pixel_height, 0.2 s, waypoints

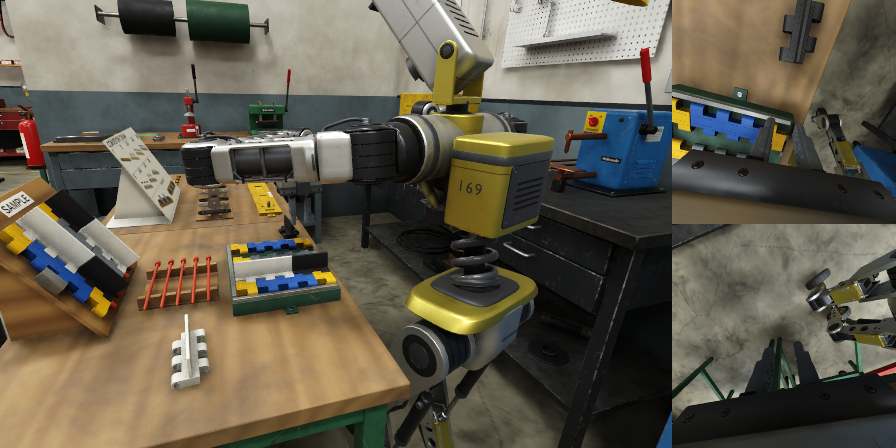R 252 259 1085, 0 100 0, 23 0 -97, 28. L -90 324 933, 1 100 0, 94 -1 35, 26. Base. Camera 412, 1 34 94, 100 -2 0

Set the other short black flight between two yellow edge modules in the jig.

R417183153 L295213088501497501500
